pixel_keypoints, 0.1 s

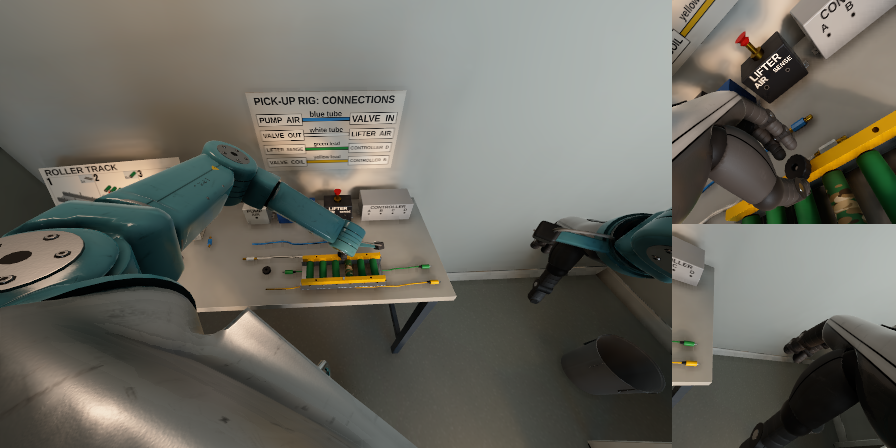R 336 73 371, 0 68 73, 57 -60 56, 96, tips 15 -12 123, 21 106 124, 4 106 125. L 18 87 727, 0 68 73, 21 72 -66, 32, tips 15 -23 124, 24 -70 125, 6 -69 125. Base. Head 35 47. Camera 668, 0 -68 -73

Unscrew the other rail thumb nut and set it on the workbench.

R763488501 L505501499502550495507528503t500500500i500499500m500499500 B500500500
